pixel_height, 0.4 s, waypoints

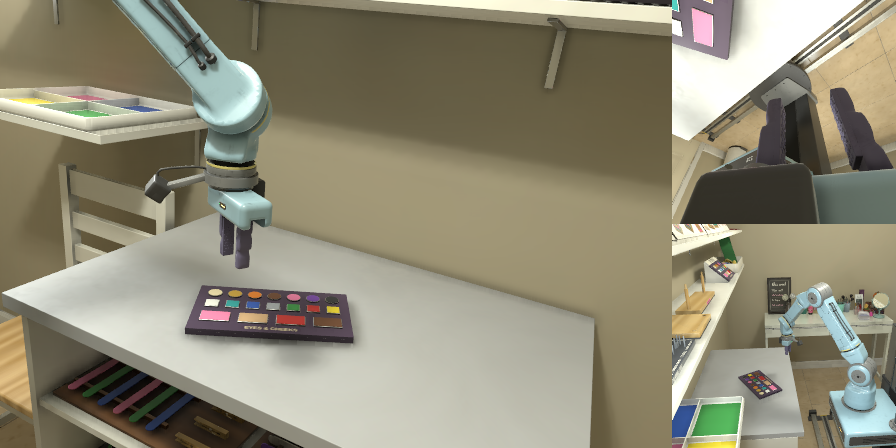R -117 281 652, 0 100 0, 58 0 -81, 36. Camera 478, 4 34 94, 99 -10 0

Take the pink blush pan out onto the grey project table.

R218277091500543500500
